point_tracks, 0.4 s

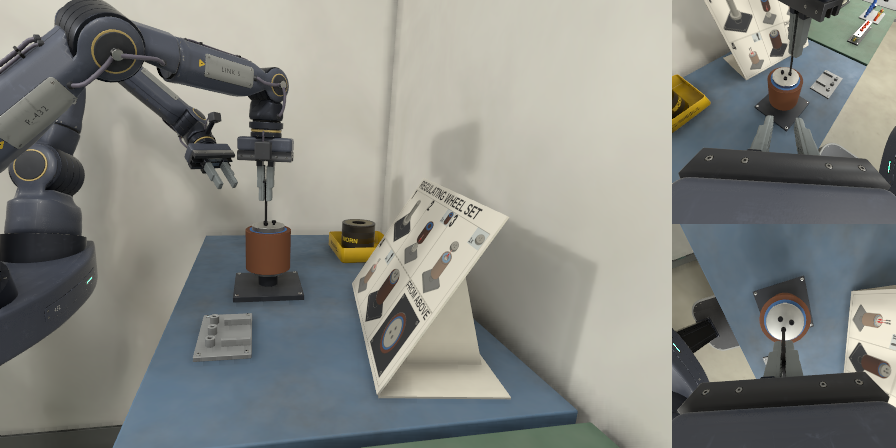R -151 -62 876, -5 97 22, 100 5 1, 4. L -272 -103 1013, 54 75 -40, -70 13 -70, 30. Base. Camera 363, 4 -97 -23
0: (265.2, 136.7, 0.849)
1: (258.9, 193.7, 0.876)
2: (270.4, 194.2, 0.876)
10: (205.2, 148.9, 1.060)
11: (216.0, 182.2, 0.995)
12: (233.9, 180.9, 1.030)
base: (0.000, 0.000, 0.000)

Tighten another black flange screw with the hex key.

0: (267.4, 136.0, 0.850)
1: (263.2, 193.6, 0.869)
2: (270.7, 192.8, 0.884)
10: (205.1, 148.7, 1.059)
11: (215.8, 182.1, 0.995)
12: (233.8, 180.9, 1.030)
